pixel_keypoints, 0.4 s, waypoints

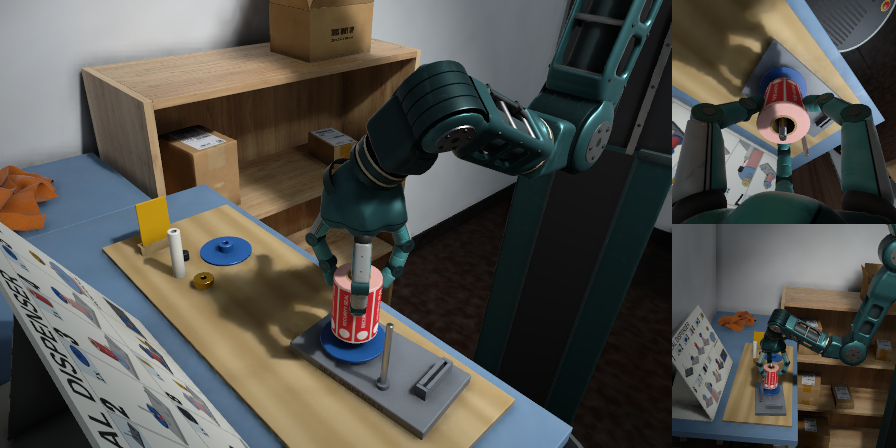R 26 73 605, -3 86 51, 84 30 -45, 51, tips 0 -34 152, 29 16 151, -30 17 152. Camera 1344, 4 -86 -51

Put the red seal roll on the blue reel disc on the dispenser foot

R528476515502594507542620519t500521492i477486490m524483488
